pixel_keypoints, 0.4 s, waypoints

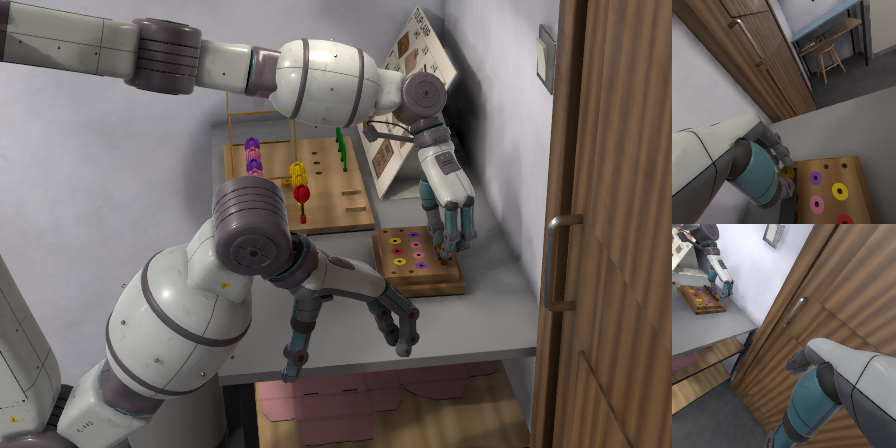R 11 158 1371, 3 87 49, 90 -23 36, 119, tips 21 -13 152, 30 130 154, 6 130 155. L 190 31 1943, 3 87 50, -51 -41 75, 11, tips 21 -42 152, 34 -77 155, 8 -69 152. Base. Camera 1068, -3 -87 -49

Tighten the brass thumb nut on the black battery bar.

R505567500 L609431500600517500614529499t500501500i500499500m501500499 B500500500
